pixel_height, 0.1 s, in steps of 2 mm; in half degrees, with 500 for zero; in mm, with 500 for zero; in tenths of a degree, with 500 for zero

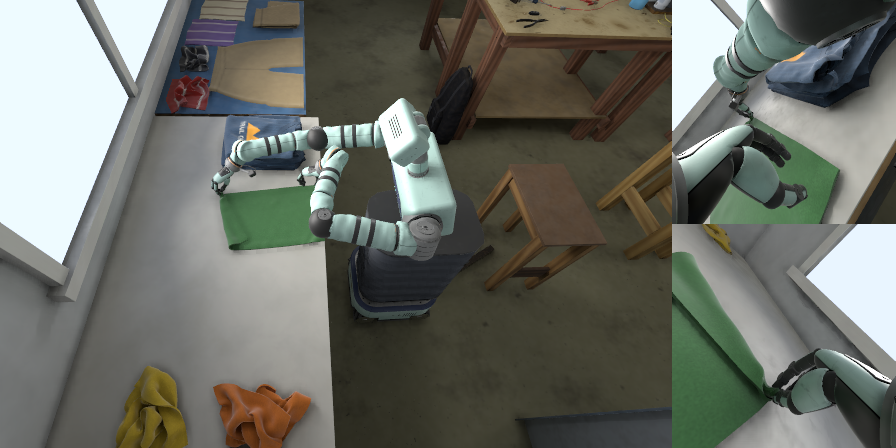R -395 1110 833, -20 97 -14, -80 -24 -55, 0, tips 11 39 103, 19 48 104, 3 40 103. L -39 1068 859, 0 100 0, 99 0 -13, 34, tips 13 -16 105, 17 -62 105, 3 -62 105. Base. Camera 1932, 5 85 53, 100 -6 0

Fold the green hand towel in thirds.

R220191410500500500500t507529480i497479490m501494496 L307181439500498500499t500500500i500500500m500500500
